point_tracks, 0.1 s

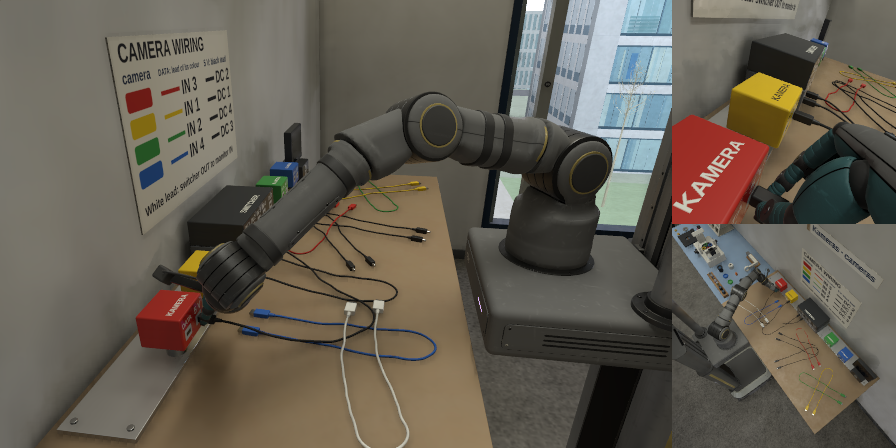R -200 144 725, -47 73 49, 21 -45 87, 1, tips 14 28 104, 14 46 106, 5 37 53. Base. Camera 495, 1 -91 -41
0: (236.0, 261.6, 0.666)
1: (205.2, 318.4, 0.716)
2: (211.2, 310.1, 0.734)
3: (0.014, 0.028, 0.104)
4: (0.014, 0.046, 0.106)
5: (0.005, 0.037, 0.053)
base: (0.000, 0.000, 0.000)

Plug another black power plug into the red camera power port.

0: (232.7, 261.8, 0.666)
1: (202.3, 318.3, 0.716)
2: (208.1, 310.5, 0.734)
3: (0.019, 0.051, 0.095)
4: (0.019, 0.023, 0.094)
